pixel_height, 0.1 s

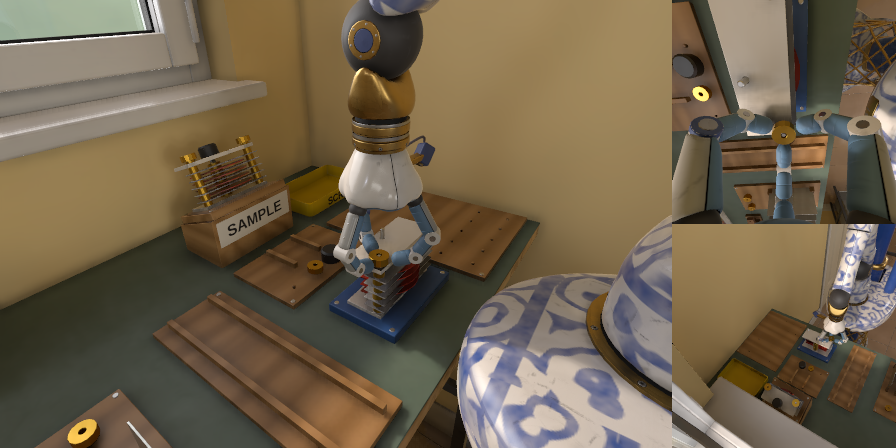R 41 275 388, 0 100 0, 29 0 -96, 30, tips 0 -23 133, 20 12 132, -20 12 132. Base. Camera 365, -2 49 87, 100 5 0

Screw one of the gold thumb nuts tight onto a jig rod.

R377261090500483500492t500504500i496498500m503498500 B500500500
